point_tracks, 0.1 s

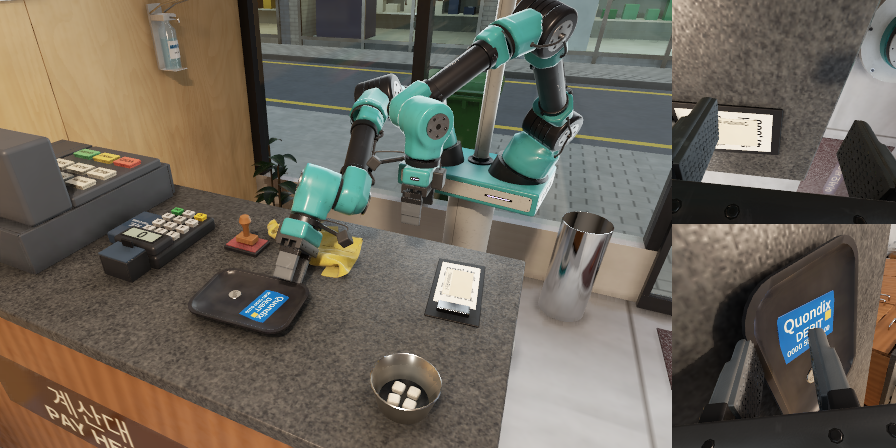R -93 101 869, -28 94 -19, -30 -27 -91, 38. L 175 -35 941, 0 87 49, 43 -45 79, 94. Camera 1423, -1 -87 -50
0: (306.2, 217.0, 0.892)
1: (293.8, 276.3, 0.896)
2: (282.1, 271.5, 0.843)
10: (422.1, 153.7, 0.882)
11: (423.9, 196.2, 0.986)
12: (408.9, 218.5, 0.897)

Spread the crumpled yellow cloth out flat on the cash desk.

0: (303.8, 221.5, 0.884)
1: (290.1, 281.5, 0.883)
2: (278.5, 275.5, 0.831)
